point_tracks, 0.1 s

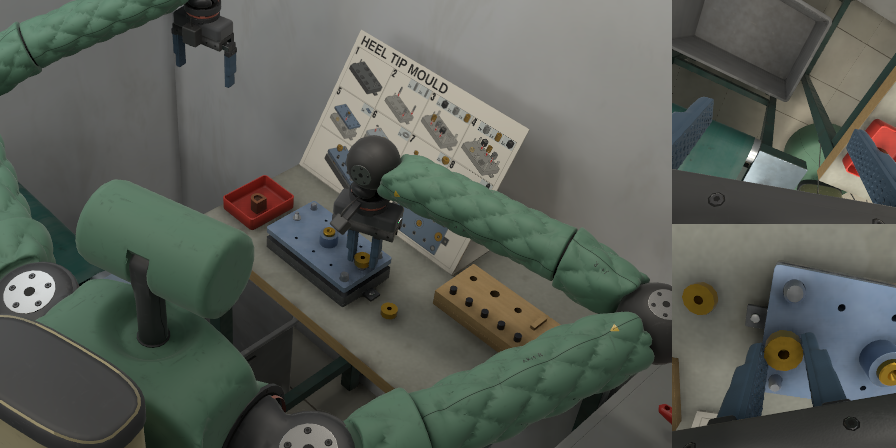R 47 57 1764, -6 75 66, -92 -30 25, 29. L -257 -303 1980, -5 74 67, 84 39 -37, 110. Camera 1283, 6 -75 -66
0: (367.9, 203.2, 1.685)
1: (375.2, 259.8, 1.758)
2: (349.1, 251.2, 1.771)
10: (202.0, 15.0, 1.900)
11: (230.6, 80.1, 1.956)
12: (178.1, 57.8, 2.004)

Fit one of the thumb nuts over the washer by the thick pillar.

0: (368.3, 202.7, 1.687)
1: (372.2, 261.4, 1.755)
2: (353.1, 249.2, 1.776)
10: (202.0, 14.9, 1.900)
11: (230.5, 80.1, 1.956)
12: (178.0, 57.8, 2.004)
